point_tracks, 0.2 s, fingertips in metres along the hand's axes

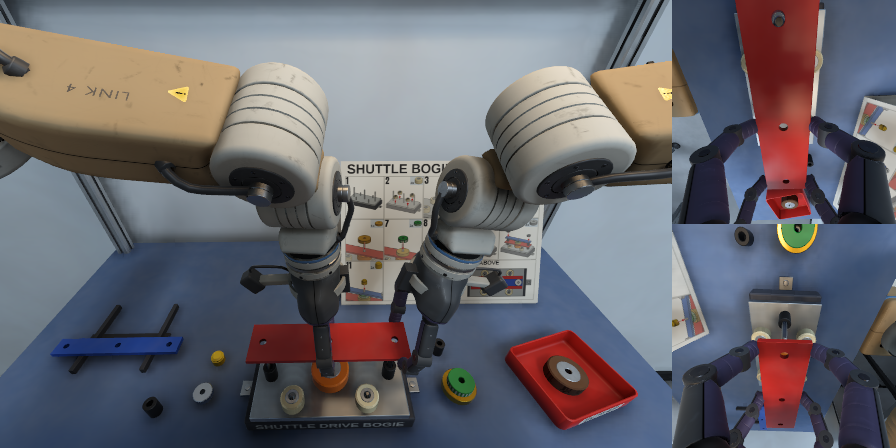R 90 159 405, -21 79 57, 2 59 -81, 50, tips 0 -33 146, 0 33 146. L -11 160 404, 9 80 59, -2 -59 81, 49, tips 0 33 146, 0 -33 146. Base. Camera 506, 0 -81 -59
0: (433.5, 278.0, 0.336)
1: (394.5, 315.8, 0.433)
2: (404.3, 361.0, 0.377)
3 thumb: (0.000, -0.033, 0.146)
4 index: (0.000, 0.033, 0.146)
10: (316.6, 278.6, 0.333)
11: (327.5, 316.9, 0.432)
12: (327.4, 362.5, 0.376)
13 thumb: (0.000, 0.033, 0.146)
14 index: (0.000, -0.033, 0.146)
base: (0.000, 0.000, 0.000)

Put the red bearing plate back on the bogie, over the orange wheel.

0: (433.3, 280.4, 0.339)
1: (395.5, 321.6, 0.430)
2: (403.2, 357.2, 0.386)
3 thumb: (0.000, -0.010, 0.139)
4 index: (0.000, -0.001, 0.135)
10: (316.6, 281.0, 0.336)
11: (327.4, 322.8, 0.428)
12: (327.4, 358.5, 0.384)
13 thumb: (0.000, 0.010, 0.139)
14 index: (0.000, 0.001, 0.134)
